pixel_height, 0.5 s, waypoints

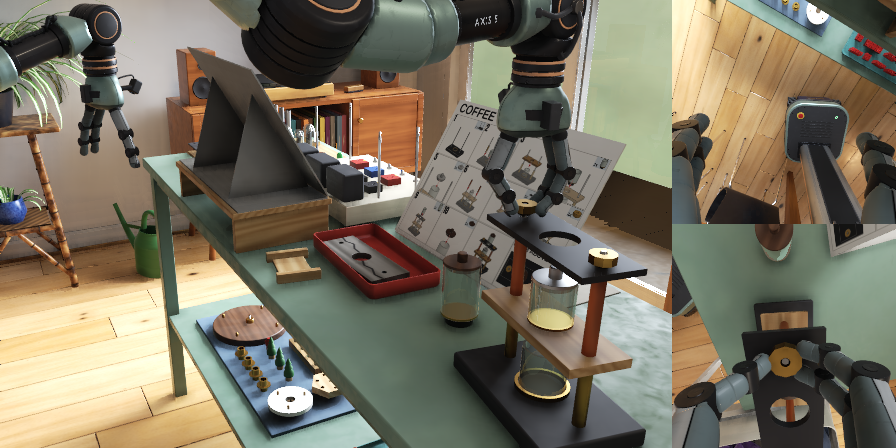R 236 279 808, 1 100 0, 96 0 26, 19, tips 0 -19 145, 12 19 146, -12 16 146. L -426 332 1252, 0 100 0, 77 0 -64, 126, tips 0 75 145, 12 -74 147, -12 -74 147. Base. Camera 525, 0 36 93, 100 0 0

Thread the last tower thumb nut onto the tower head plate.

R523201245501627500485t500518492i500483494m500488496 L110152193500500500500 B500500500
